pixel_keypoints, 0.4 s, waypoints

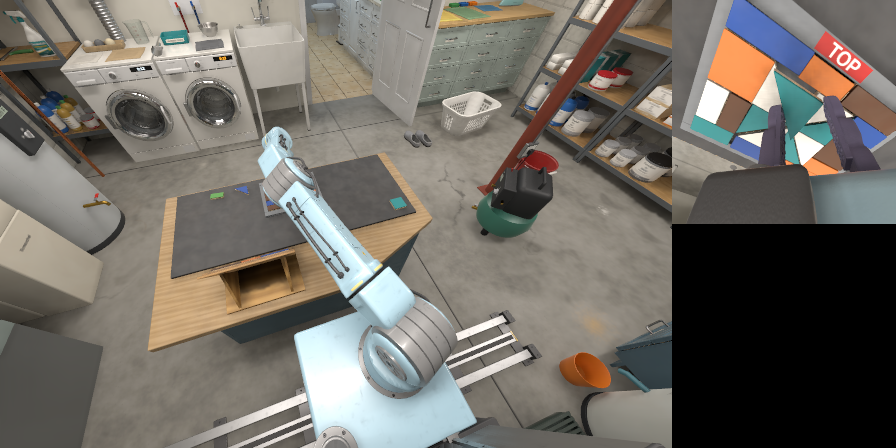R -159 -147 964, 21 67 71, -45 71 -54, 34. Base. Camera 744, 0 -60 -80

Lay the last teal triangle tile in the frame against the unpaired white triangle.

R448408508462441504457451510
